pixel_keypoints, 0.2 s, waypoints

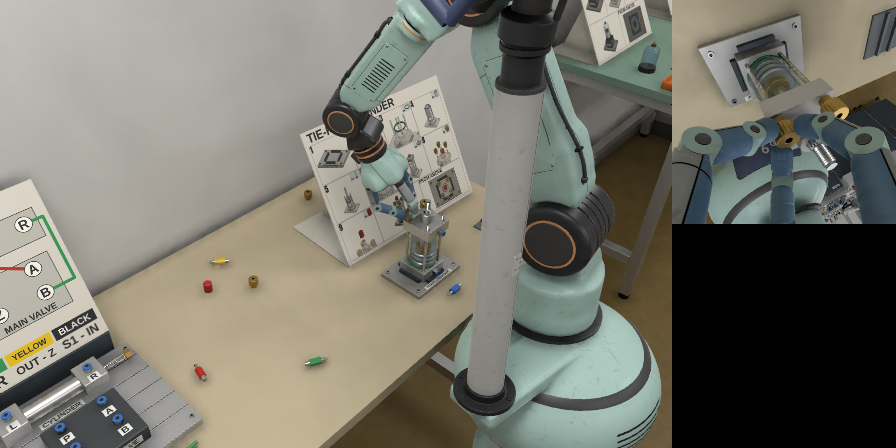R 141 -27 1273, 48 70 53, 88 -41 -26, 15, tips 0 -13 145, 15 8 147, -15 7 146. Base. Camera 916, 0 -79 -61

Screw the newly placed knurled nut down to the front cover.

R543410499564481501577474499t500499500i498499499m500501500 B500499500
